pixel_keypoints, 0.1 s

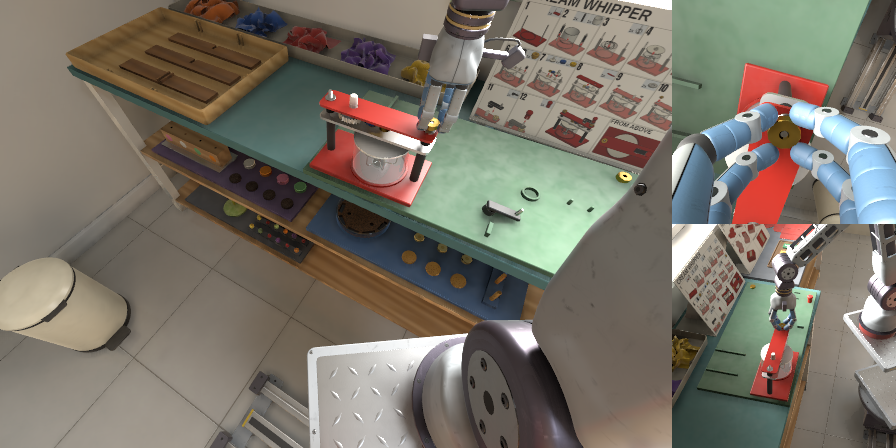R 174 -187 542, -2 54 84, -21 82 -53, 8, tips 18 -12 146, 18 13 146, -18 13 147, -18 -12 147. Head -5 56. Camera 534, 0 -55 -83

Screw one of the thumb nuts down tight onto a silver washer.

R618244506596339500595350509t500505500i500495500m500495500r500505500
